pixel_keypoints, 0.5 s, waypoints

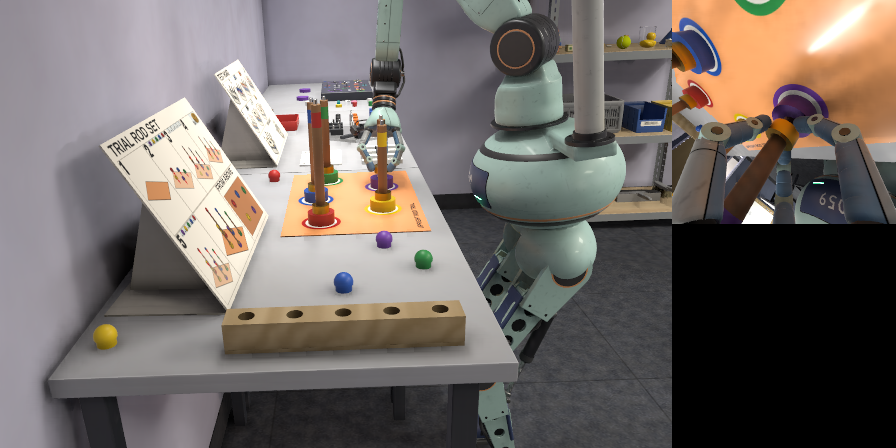R 111 -137 1440, -6 98 -20, 93 13 33, 31, tips 0 -25 146, 18 10 145, -22 13 146. Base. Camera 433, -4 -93 -35

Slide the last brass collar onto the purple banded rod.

R546343501531409498556416503t500493500i511506502m493504501 B500500500
